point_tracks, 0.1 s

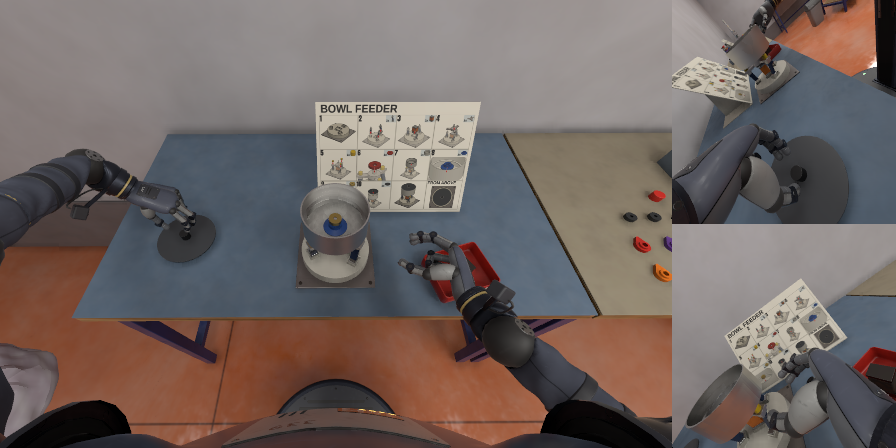R 153 56 583, -83 -21 52, 49 -71 50, 46, tips 15 16 124, 24 77 125, 6 77 125, -10 40 66, -21 39 59. L -416 5 745, 0 58 82, -100 1 0, 42, tips 15 -18 124, 24 -75 126, 6 -75 126, -10 -40 66, -21 -39 60. Base. Head 0 55. Camera 679, 0 -57 -82
0: (473.1, 267.1, 0.521)
1: (403.7, 262.8, 0.567)
2: (415.5, 238.2, 0.600)
3: (0.015, 0.016, 0.124)
4: (0.024, 0.077, 0.125)
5: (0.006, 0.077, 0.125)
6: (-0.010, 0.040, 0.066)
7: (-0.021, 0.039, 0.059)
10: (151.5, 194.6, 0.647)
11: (164.0, 224.9, 0.745)
12: (187.6, 224.7, 0.745)
13: (0.015, -0.018, 0.124)
14: (0.024, -0.075, 0.126)
15: (0.006, -0.075, 0.126)
16: (-0.010, -0.040, 0.066)
17: (-0.021, -0.039, 0.060)
base: (0.000, 0.000, 0.000)
head: (-0.001, 0.959)

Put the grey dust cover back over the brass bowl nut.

7: (-0.021, 0.039, 0.060)
10: (153.5, 196.9, 0.654)
11: (165.5, 226.6, 0.752)
12: (188.9, 226.5, 0.752)
13: (0.016, -0.018, 0.124)
14: (0.025, -0.075, 0.126)
16: (-0.010, -0.041, 0.065)
